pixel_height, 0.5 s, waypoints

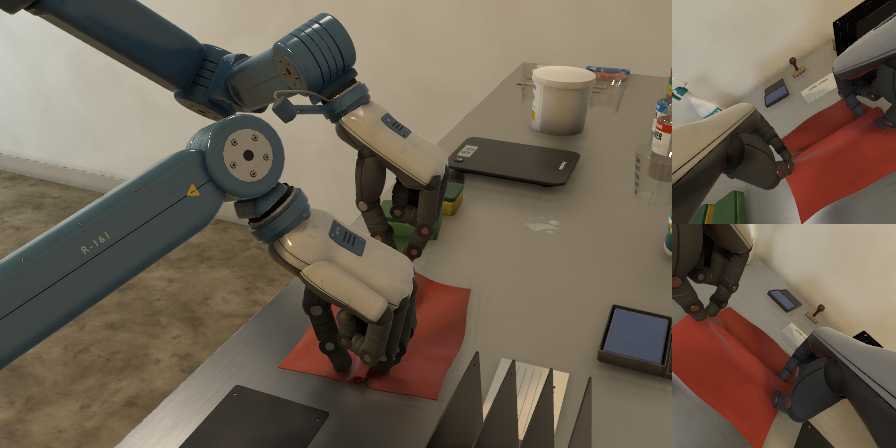R 27 510 693, 1 100 5, 99 0 -16, 10, tips 21 44 175, 22 88 177, 10 62 96, -14 58 85, -30 57 78. L 79 473 873, -1 100 -5, -94 1 33, 0, tips 21 -57 175, 24 -76 176, 9 -64 89, -14 -61 79, -31 -60 72. Camera 530, 0 44 90, 100 1 0

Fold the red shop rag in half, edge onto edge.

R361362015500500501490t504534489i506468488m500500498r500501497l500501497 L398252057t504467485i506531485m500501501r500500500l501500500
